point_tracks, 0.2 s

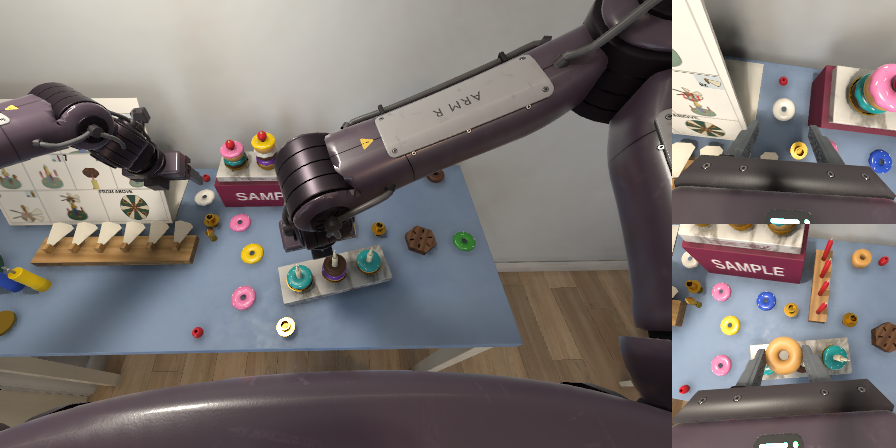R -40 25 554, -10 16 98, 97 -21 13, 50. L -364 -102 679, -2 15 99, 100 -5 3, 70. Base. Head -2 56. Camera 632, 0 -55 -83
0: (316.5, 226.9, 0.436)
1: (296.0, 240.0, 0.549)
2: (331.7, 232.2, 0.558)
10: (149.2, 161.5, 0.561)
11: (199.9, 178.9, 0.681)
12: (161.2, 180.7, 0.678)
base: (0.000, 0.000, 0.000)
head: (-0.036, 0.979)

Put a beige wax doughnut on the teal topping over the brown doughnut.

0: (300.7, 241.2, 0.438)
1: (284.3, 251.1, 0.551)
2: (318.2, 243.7, 0.560)
10: (149.4, 161.6, 0.561)
11: (200.0, 179.0, 0.681)
12: (161.3, 180.7, 0.678)
